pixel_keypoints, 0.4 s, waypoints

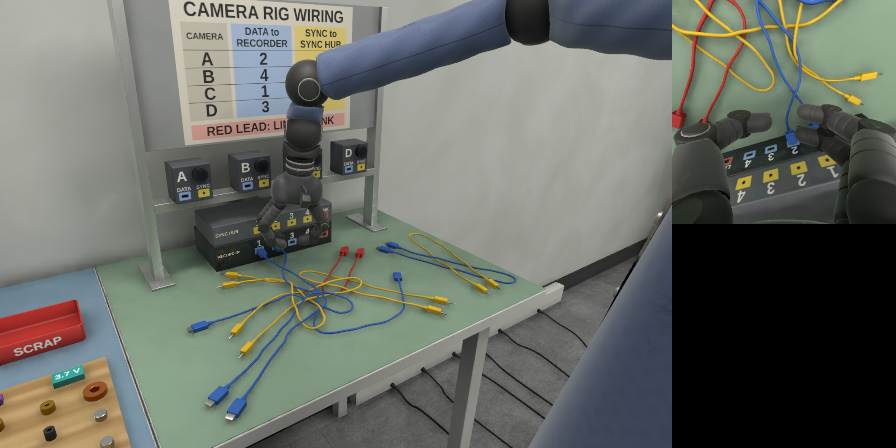R -102 46 1012, -14 89 44, -96 -2 -27, 27, tips 0 -26 159, 15 24 160, -15 24 160. Base. Camera 1296, 2 -93 -38

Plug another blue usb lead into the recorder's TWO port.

R459457494468529492444528496t500498500i500502500m500502500 B500500500
